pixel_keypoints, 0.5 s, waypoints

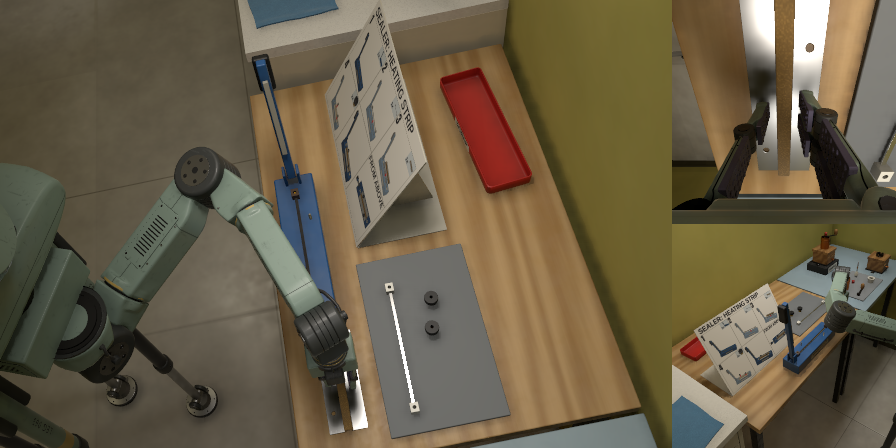R 6 287 1375, 12 49 86, 98 -20 -2, 31. Base. Camera 1351, -12 -49 -86

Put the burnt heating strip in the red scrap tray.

R494692496487729496516720496
